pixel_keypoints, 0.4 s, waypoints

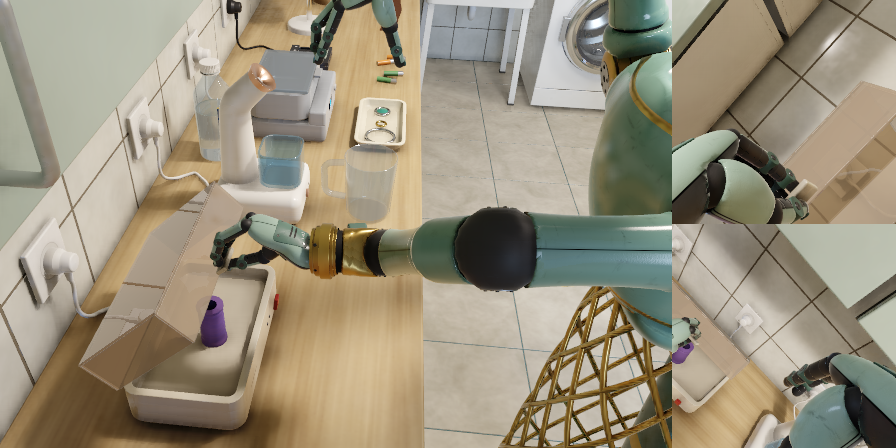R 28 -204 762, -2 79 62, -99 -8 7, 81, tips 13 -10 103, 18 89 104, 3 90 105. L -134 43 770, -76 45 46, 64 65 42, 2, tips 13 -31 105, 18 -45 105, 3 -46 105. Camera 1550, 2 -79 -62

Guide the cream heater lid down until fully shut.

R527117499564254499482247499 L483515522409574512401561514t501490497i499506498m500504499
